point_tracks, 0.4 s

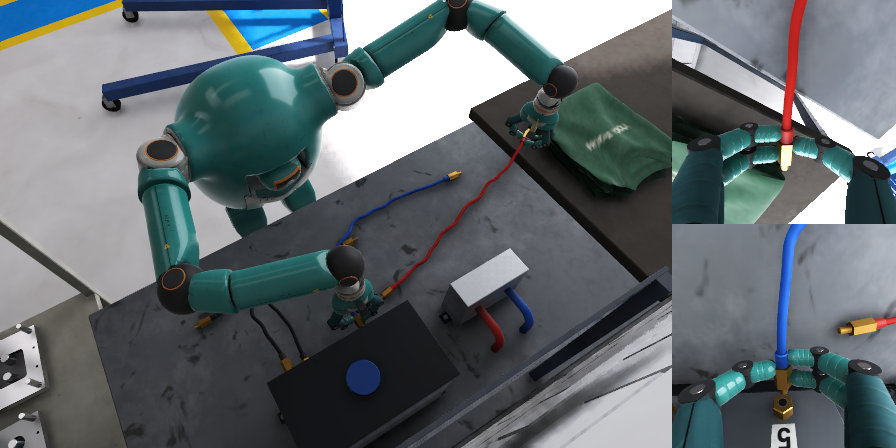R 47 207 991, 13 57 81, 84 -49 21, 10, tips 0 -16 129, 12 10 130, -12 13 130. L 515 -230 1233, 4 38 92, -85 -47 23, 10, tips 0 16 129, 12 -10 130, -12 -12 130. Base. Camera 998, -5 -52 -86
0: (350.6, 293.0, 0.893)
1: (350.5, 320.8, 0.988)
2: (361.9, 313.4, 0.994)
3: (0.000, -0.016, 0.129)
4: (0.012, 0.010, 0.130)
5: (-0.012, 0.013, 0.130)
10: (539.8, 112.1, 1.122)
11: (518.0, 136.6, 1.237)
12: (528.4, 141.2, 1.230)
13: (0.000, 0.016, 0.129)
14: (0.012, -0.010, 0.130)
15: (-0.012, -0.012, 0.130)
base: (0.000, 0.000, 0.000)

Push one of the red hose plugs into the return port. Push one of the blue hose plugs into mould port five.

0: (350.5, 293.1, 0.893)
1: (353.8, 322.2, 0.985)
2: (361.5, 317.5, 0.989)
3: (0.000, 0.000, 0.119)
4: (0.012, -0.003, 0.122)
5: (-0.012, -0.001, 0.122)
10: (539.8, 112.0, 1.122)
11: (519.7, 137.3, 1.235)
12: (526.7, 140.4, 1.231)
13: (0.000, 0.000, 0.119)
14: (0.012, 0.003, 0.122)
15: (-0.012, 0.001, 0.123)
